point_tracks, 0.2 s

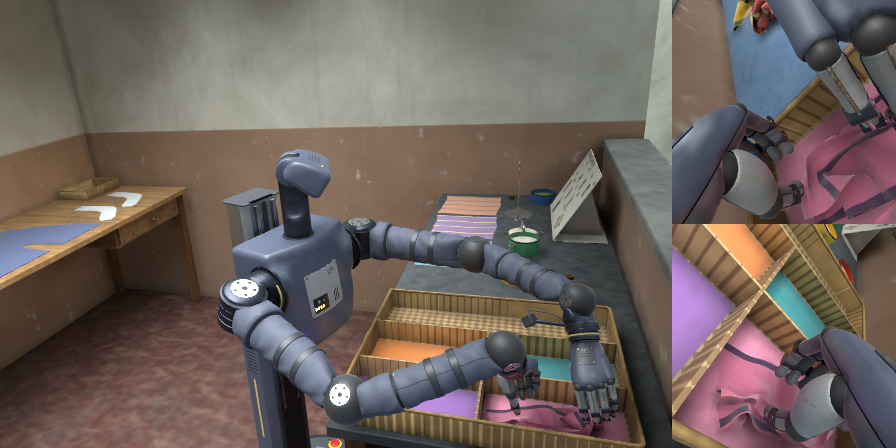R 383 376 1137, 28 92 28, 31 -36 88, 30, tips 15 24 124, 21 70 125, 4 70 125, -13 70 121, -27 71 109. L 514 379 1091, 28 93 26, 31 -34 89, 30, tips 15 -24 124, 21 -69 125, 4 -70 126, -12 -70 122, -27 -72 109. Base. Camera 1630, -8 -94 -34
0: (504.6, 352.1, 1.103)
1: (515.3, 408.2, 1.115)
2: (515.7, 392.6, 1.159)
3: (0.015, 0.024, 0.124)
4: (0.021, 0.070, 0.125)
5: (0.004, 0.070, 0.125)
6: (-0.013, 0.070, 0.121)
7: (-0.027, 0.071, 0.109)
10: (578.4, 358.6, 1.060)
11: (586.6, 401.5, 1.114)
12: (589.1, 417.6, 1.069)
13: (0.015, -0.024, 0.124)
14: (0.021, -0.069, 0.125)
15: (0.004, -0.070, 0.126)
16: (-0.012, -0.070, 0.122)
17: (-0.027, -0.072, 0.109)
base: (0.000, 0.000, 0.000)

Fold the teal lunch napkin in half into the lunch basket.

0: (505.1, 339.7, 1.096)
1: (515.8, 396.3, 1.108)
2: (516.2, 381.0, 1.152)
3: (0.015, 0.024, 0.125)
5: (0.004, 0.069, 0.126)
7: (-0.027, 0.072, 0.110)
10: (579.3, 345.3, 1.054)
11: (587.4, 389.1, 1.107)
12: (590.0, 404.8, 1.062)
13: (0.015, -0.023, 0.124)
14: (0.021, -0.070, 0.125)
15: (0.004, -0.070, 0.125)
